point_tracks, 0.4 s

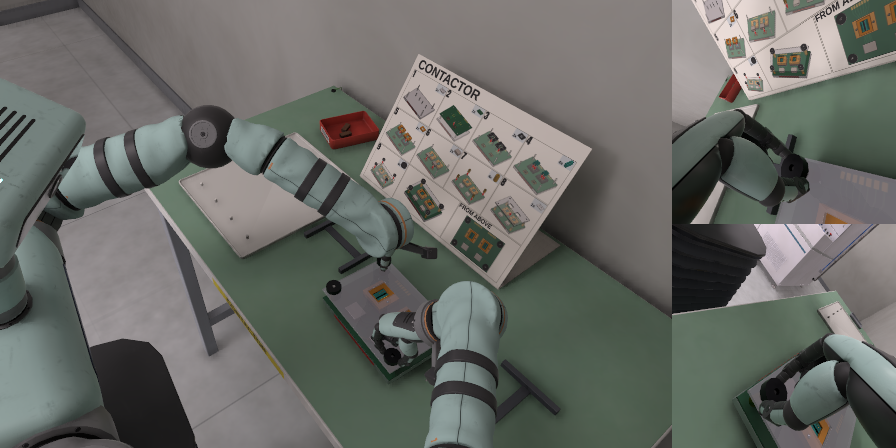R 89 207 824, 0 71 70, -79 -43 43, 13, tips 13 22 104, 13 57 105, 5 37 59. L 89 63 970, 0 71 70, -6 70 -71, 13, tips 13 -21 104, 13 -56 106, 6 -37 58. Base. Camera 1647, 0 -71 -70
0: (398.0, 308.5, 0.739)
1: (400.3, 359.3, 0.817)
2: (382.9, 348.2, 0.831)
3: (0.013, 0.022, 0.104)
4: (0.013, 0.057, 0.105)
5: (0.005, 0.037, 0.059)
10: (387.5, 209.9, 0.885)
11: (382.8, 263.7, 0.958)
12: (382.8, 250.5, 0.981)
13: (0.013, -0.021, 0.104)
14: (0.013, -0.056, 0.106)
15: (0.006, -0.037, 0.058)
base: (0.000, 0.000, 0.000)

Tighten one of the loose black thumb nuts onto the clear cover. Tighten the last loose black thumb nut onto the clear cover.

0: (398.5, 309.1, 0.739)
1: (394.9, 359.4, 0.817)
2: (388.7, 349.3, 0.830)
3: (0.014, 0.030, 0.102)
4: (0.014, 0.048, 0.103)
5: (0.005, 0.037, 0.055)
10: (387.4, 209.7, 0.885)
11: (380.3, 260.1, 0.964)
12: (385.3, 253.3, 0.976)
13: (0.014, -0.034, 0.101)
14: (0.015, -0.041, 0.102)
15: (0.006, -0.037, 0.055)
